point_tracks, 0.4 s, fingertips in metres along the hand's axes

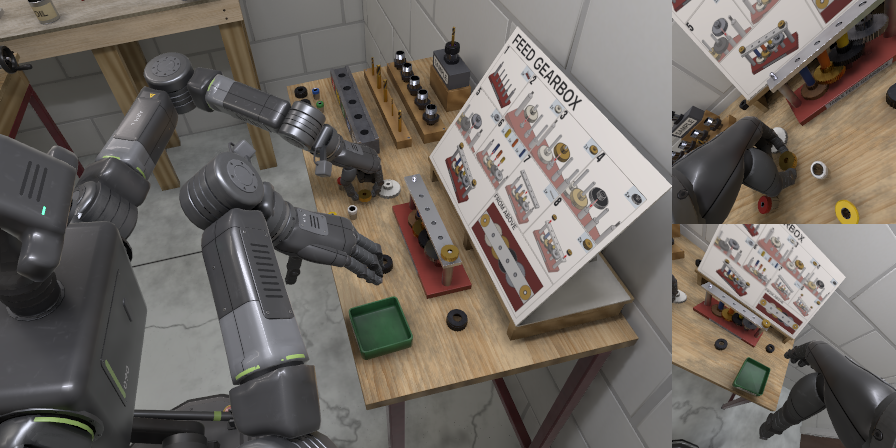R -6 66 711, 10 66 74, 98 -17 2, 96, tips 15 -12 123, 21 106 124, 4 106 125, -13 107 122, -28 104 102. L 61 -65 1073, 10 66 74, -97 21 -6, 12, tips 15 -28 124, 15 -65 125, 7 -45 63, -10 -43 56, -22 -42 51. Base. Camera 782, -10 -66 -74
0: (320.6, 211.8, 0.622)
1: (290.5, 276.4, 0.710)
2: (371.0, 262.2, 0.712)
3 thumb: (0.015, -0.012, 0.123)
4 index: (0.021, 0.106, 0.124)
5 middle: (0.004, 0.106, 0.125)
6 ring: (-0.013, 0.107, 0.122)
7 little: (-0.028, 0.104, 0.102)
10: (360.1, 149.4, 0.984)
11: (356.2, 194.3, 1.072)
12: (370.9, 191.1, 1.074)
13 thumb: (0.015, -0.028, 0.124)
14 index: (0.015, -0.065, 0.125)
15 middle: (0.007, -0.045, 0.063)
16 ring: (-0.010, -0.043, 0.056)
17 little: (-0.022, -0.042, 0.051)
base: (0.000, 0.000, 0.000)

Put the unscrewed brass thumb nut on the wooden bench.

0: (320.7, 211.9, 0.622)
1: (290.6, 276.5, 0.710)
2: (371.1, 262.2, 0.712)
10: (360.1, 150.7, 0.986)
11: (359.1, 194.7, 1.075)
12: (368.1, 192.7, 1.076)
13 thumb: (0.016, -0.040, 0.121)
14 index: (0.017, -0.052, 0.121)
